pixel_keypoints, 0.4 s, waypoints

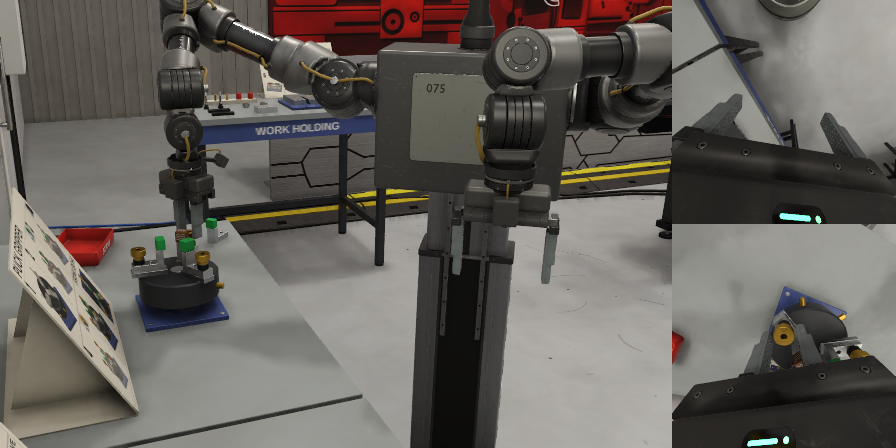R -300 12 1505, -1 94 33, 82 19 -53, 33. L 230 63 1029, -1 94 33, 97 9 -23, 110. Base. Camera 651, 1 -94 -33

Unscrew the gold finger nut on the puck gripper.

R350423500350506494357509506 L670442500 B500500500
